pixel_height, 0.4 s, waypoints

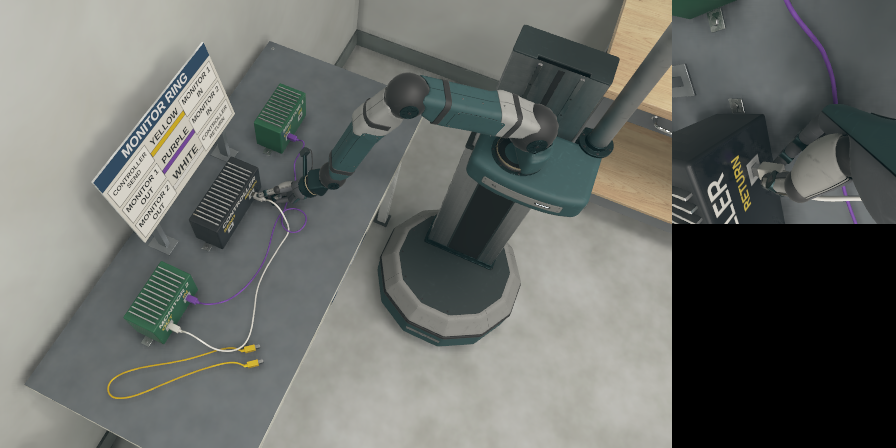R -162 1411 808, -98 9 -19, 5 98 21, 1, tips 18 34 125, 16 58 126, 6 44 71. Base. Camera 1454, 3 89 46, 100 -3 0

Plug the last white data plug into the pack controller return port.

R260195046500499500499t501532485i507466482m500500494 B500500499
